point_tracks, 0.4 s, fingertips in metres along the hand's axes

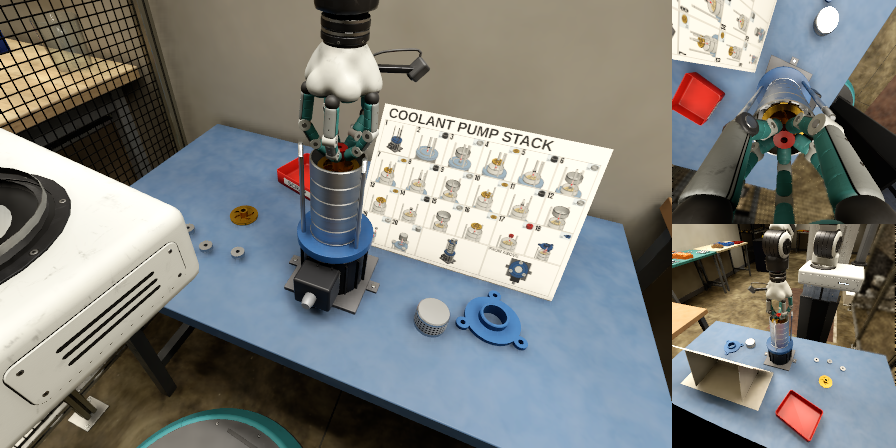R 5 -116 544, -4 74 68, -80 39 -47, 20, tips 0 -17 146, 17 -5 146, 10 15 146, -11 15 145, -17 -5 146. Base. Camera 584, 3 -73 -68
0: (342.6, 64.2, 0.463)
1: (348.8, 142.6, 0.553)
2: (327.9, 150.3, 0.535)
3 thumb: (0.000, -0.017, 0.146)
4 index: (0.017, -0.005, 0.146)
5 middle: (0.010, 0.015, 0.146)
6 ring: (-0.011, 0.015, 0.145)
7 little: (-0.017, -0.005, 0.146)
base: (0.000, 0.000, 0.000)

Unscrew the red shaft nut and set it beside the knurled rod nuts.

0: (342.7, 62.2, 0.461)
1: (345.2, 142.6, 0.548)
2: (331.8, 147.4, 0.536)
3 thumb: (0.000, -0.010, 0.143)
4 index: (0.007, -0.004, 0.141)
5 middle: (0.006, 0.008, 0.142)
6 ring: (-0.007, 0.008, 0.141)
7 little: (-0.007, -0.001, 0.141)
